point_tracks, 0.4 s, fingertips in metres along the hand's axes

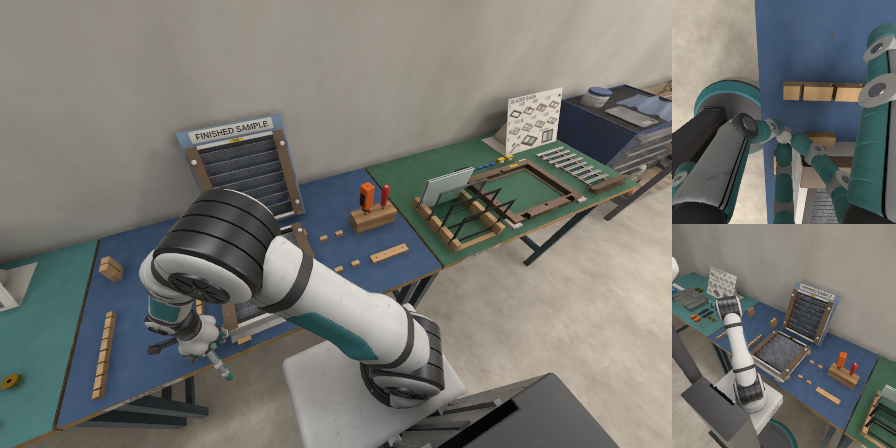R -366 359 734, 0 65 76, 49 -66 56, 14, tips 0 -14 147, 106 -34 135, 9 12 146, -9 13 146, -106 -34 135. Base. Camera 845, 0 -64 -76
0: (194.1, 331.5, 0.642)
1: (207.0, 349.6, 0.724)
2: (215.9, 338.8, 0.743)
3 thumb: (0.000, -0.014, 0.147)
4 index: (0.106, -0.034, 0.135)
5 middle: (0.009, 0.012, 0.146)
6 ring: (-0.009, 0.013, 0.146)
7 little: (-0.106, -0.034, 0.135)
base: (0.000, 0.000, 0.000)

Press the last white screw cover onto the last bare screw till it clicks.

0: (190.3, 322.6, 0.621)
1: (204.9, 342.0, 0.704)
2: (212.4, 331.7, 0.722)
3 thumb: (0.000, -0.013, 0.146)
5 middle: (0.007, 0.011, 0.146)
6 ring: (-0.007, 0.012, 0.145)
7 little: (-0.105, -0.034, 0.135)
